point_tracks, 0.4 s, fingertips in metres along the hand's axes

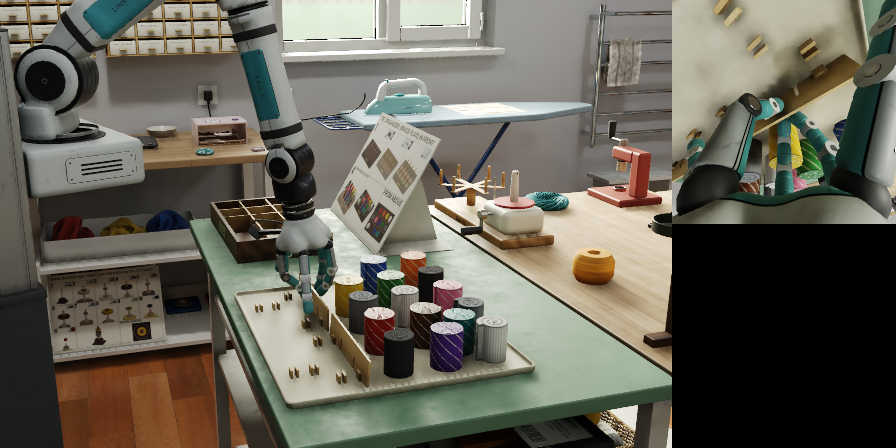R -44 123 1527, 15 93 33, 94 -23 23, 13, tips 0 -14 147, 113 -37 129, 8 12 147, -8 12 147, -112 -37 129. Base. Camera 1396, -1 -96 -28
0: (301.2, 228.8, 1.488)
1: (303.6, 289.9, 1.523)
2: (320.0, 285.6, 1.531)
3 thumb: (0.000, -0.014, 0.147)
4 index: (0.113, -0.037, 0.129)
5 middle: (0.008, 0.012, 0.147)
6 ring: (-0.008, 0.012, 0.147)
7 little: (-0.112, -0.037, 0.129)
base: (0.000, 0.000, 0.000)

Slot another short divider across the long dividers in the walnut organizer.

0: (301.2, 228.8, 1.488)
1: (306.3, 289.2, 1.525)
2: (317.4, 286.2, 1.530)
3 thumb: (0.000, -0.009, 0.147)
4 index: (0.112, -0.037, 0.130)
5 middle: (0.005, 0.007, 0.147)
6 ring: (-0.005, 0.007, 0.147)
